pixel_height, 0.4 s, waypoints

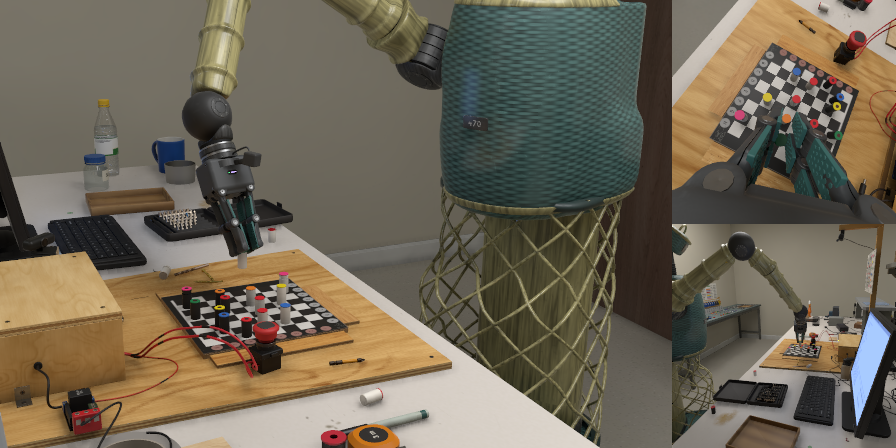R -151 449 1385, 30 87 -39, -79 0 -62, 16. Camera 562, 0 29 96, 100 -1 0

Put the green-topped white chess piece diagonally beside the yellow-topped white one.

R293251107499482500495
